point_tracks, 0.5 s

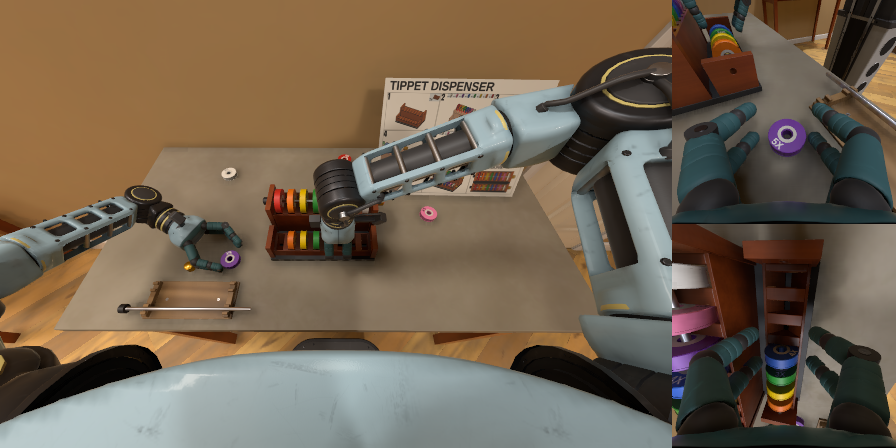R 3 32 528, 0 36 93, 4 93 -36, 51, tips 19 -34 131, 19 33 131, -19 34 131, -19 -33 131. L -269 74 554, 83 54 14, -43 77 -47, 57, tips 19 37 131, 19 -36 131, -19 -37 131, -19 37 131. Base. Head 0 58. Camera 542, 0 -53 -85
0: (336.7, 217.0, 0.416)
1: (335.5, 222.7, 0.540)
2: (336.8, 251.4, 0.515)
3: (0.019, -0.034, 0.131)
4: (0.019, 0.033, 0.131)
5: (-0.019, 0.034, 0.131)
6: (-0.019, -0.033, 0.131)
10: (181.4, 226.8, 0.538)
11: (215.4, 266.5, 0.536)
12: (236.0, 240.5, 0.572)
13: (0.019, 0.037, 0.131)
14: (0.019, -0.036, 0.131)
15: (-0.019, -0.037, 0.131)
16: (-0.019, 0.037, 0.131)
base: (0.000, 0.000, 0.000)
head: (0.001, 1.014)

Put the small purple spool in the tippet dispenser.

0: (365.0, 192.4, 0.360)
1: (352.2, 205.6, 0.484)
2: (363.8, 235.5, 0.460)
4: (0.019, 0.034, 0.131)
10: (181.3, 226.8, 0.537)
11: (215.4, 266.5, 0.536)
12: (235.9, 240.5, 0.572)
14: (0.019, -0.037, 0.131)
